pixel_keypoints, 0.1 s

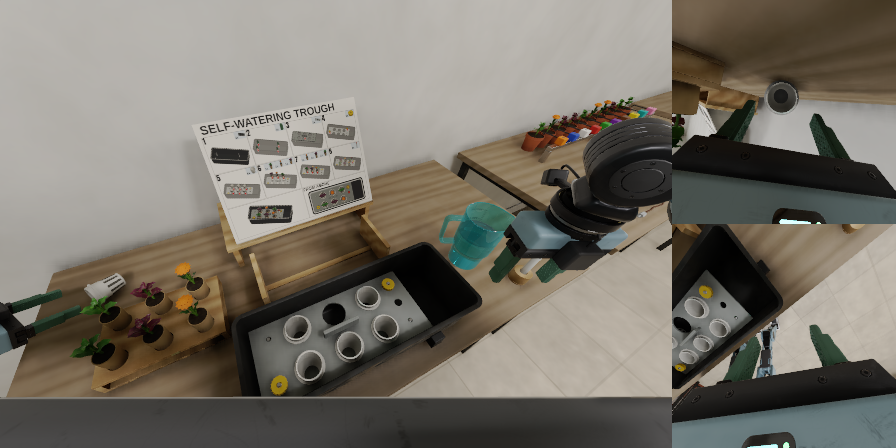R 303 82 399, 0 69 72, 100 0 0, 69. L -635 185 568, 41 -23 88, -88 -34 33, 77. Base. Head 0 46. Camera 1415, 0 -70 -72

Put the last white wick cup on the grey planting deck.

R734496500 L159661534230601524251625531 B500500500
